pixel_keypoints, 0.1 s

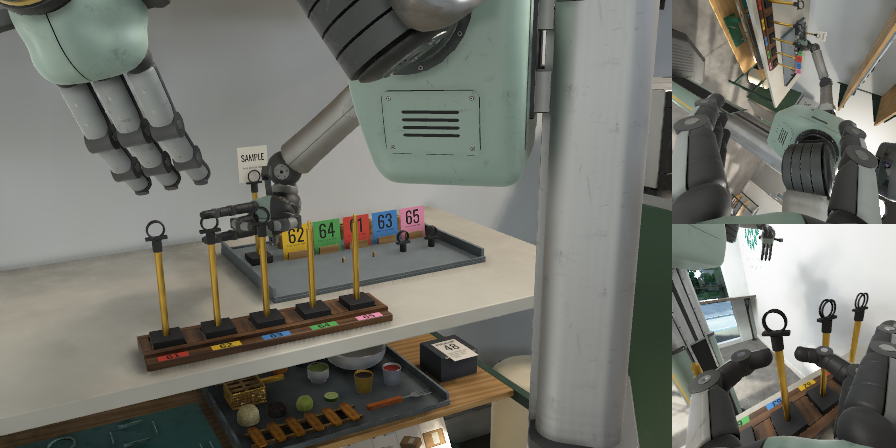R -136 6 1245, -11 19 -98, -99 2 11, 22, tips 0 -21 129, 23 101 131, 0 19 131, -23 101 131. L -132 -107 522, 19 22 96, -11 -96 24, 126, tips 0 76 145, 23 -74 147, 0 -74 147, -23 -74 147. Base. Camera 527, -3 -96 -27

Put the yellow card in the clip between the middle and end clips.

R438476518438497520412496521t500500500i500502498m500500500r500502498 L236158500i500500500m500500500r500500500 B500500500
